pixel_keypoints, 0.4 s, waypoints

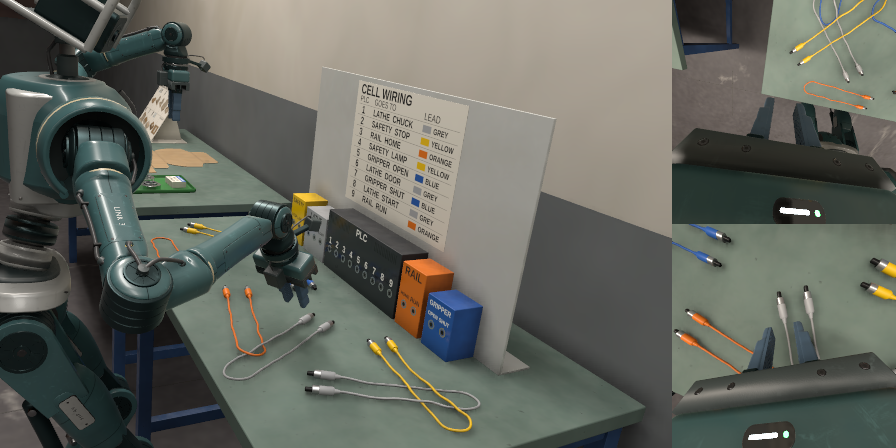R -79 144 1209, 17 73 66, 85 23 -47, 28. L -434 -292 1653, -11 95 29, 47 31 -83, 28. Base. Camera 572, 11 -95 -29

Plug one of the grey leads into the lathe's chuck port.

R456570540458625537477635538 L340269500341339500336335500 B500500500
